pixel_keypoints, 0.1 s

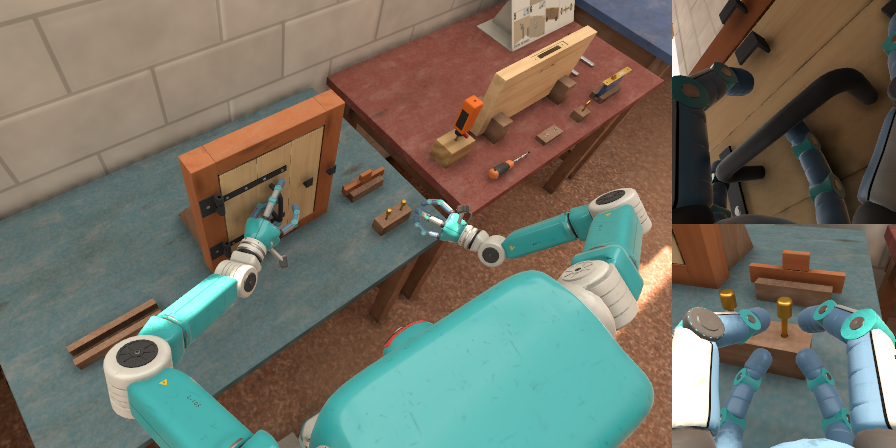R 231 -33 1247, -79 -47 38, 43 0 90, 29, tips 0 -21 123, 21 0 123, 0 21 123, -21 0 123. L -130 -49 1066, 36 -75 55, -13 54 83, 126, tips 0 80 119, 34 0 123, 0 -74 123, -6 0 122. Camera 1078, 11 -55 -83

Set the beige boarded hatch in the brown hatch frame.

R623512500581480503586481497t500500500i500500500m500500500r500500500 L415538488438502489440448488t500498501i501500500m500500500r498500502
